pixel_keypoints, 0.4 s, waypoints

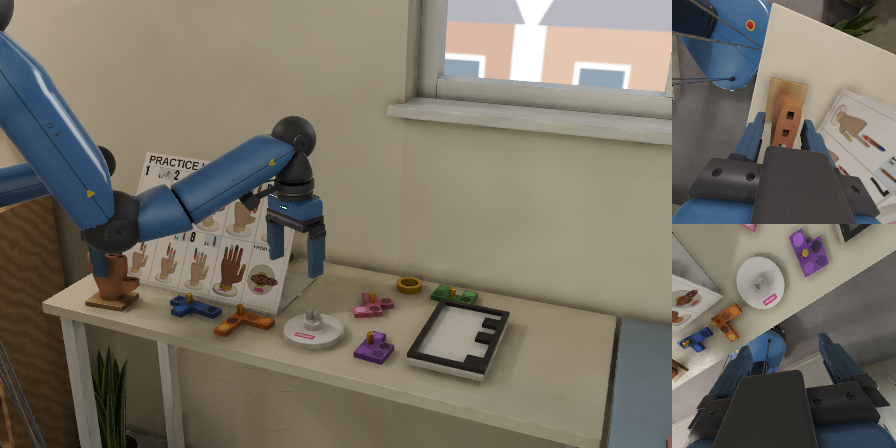R -72 65 1277, -1 93 37, 70 27 -66, 94. L -483 87 1524, -1 93 37, 27 -36 90, 52. Base. Camera 741, 0 -93 -37

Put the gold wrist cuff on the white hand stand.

R458458500 L267481500277555488269564512
